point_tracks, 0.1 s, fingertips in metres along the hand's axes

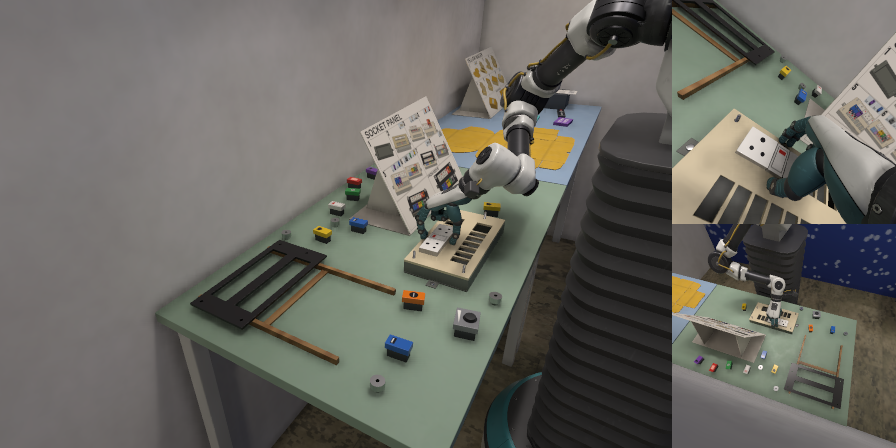R 248 29 1053, 2 89 45, -85 -23 48, 56, tips 15 12 125, 24 81 126, 6 84 125, -10 41 64, -21 39 59. Base. Camera 599, -4 -87 -48
0: (442.2, 188.8, 0.999)
1: (453.0, 238.8, 1.035)
2: (422.8, 231.3, 1.071)
3 thumb: (0.015, 0.012, 0.125)
4 index: (0.024, 0.081, 0.126)
5 middle: (0.006, 0.084, 0.125)
6 ring: (-0.010, 0.041, 0.064)
7 little: (-0.021, 0.039, 0.059)
base: (0.000, 0.000, 0.000)

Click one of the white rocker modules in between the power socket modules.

0: (441.8, 188.4, 0.999)
1: (452.9, 238.4, 1.034)
2: (422.4, 230.9, 1.071)
5 middle: (0.006, 0.086, 0.126)
6 ring: (-0.010, 0.041, 0.066)
